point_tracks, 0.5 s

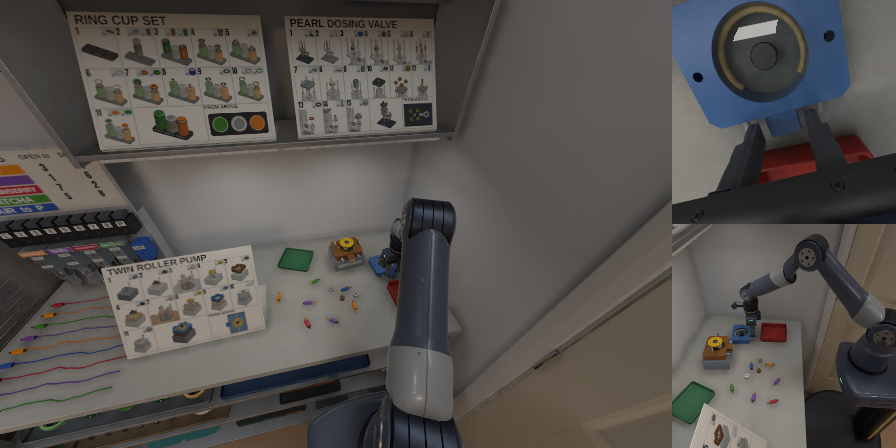R 237 193 932, 0 79 61, 95 -19 25, 38. Base. Camera 774, 0 -78 -62
0: (396.8, 248.7, 0.858)
1: (385.6, 271.1, 0.925)
2: (398.1, 267.8, 0.939)
base: (0.000, 0.000, 0.000)

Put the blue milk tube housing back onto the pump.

0: (395.9, 252.5, 0.872)
1: (384.9, 274.4, 0.938)
2: (397.2, 271.1, 0.952)
